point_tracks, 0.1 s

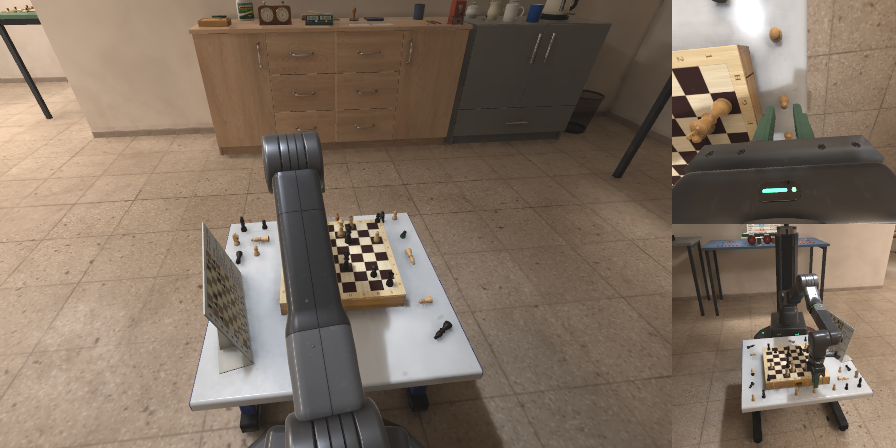R -80 -40 1058, 0 79 61, -9 -61 79, 25. Base. Camera 1075, 0 -79 -61
0: (308.4, 177.9, 0.985)
1: (310.5, 214.7, 1.040)
2: (310.0, 206.5, 1.076)
base: (0.000, 0.000, 0.000)

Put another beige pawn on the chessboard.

0: (308.6, 183.5, 0.996)
1: (310.7, 219.5, 1.052)
2: (310.2, 211.3, 1.087)
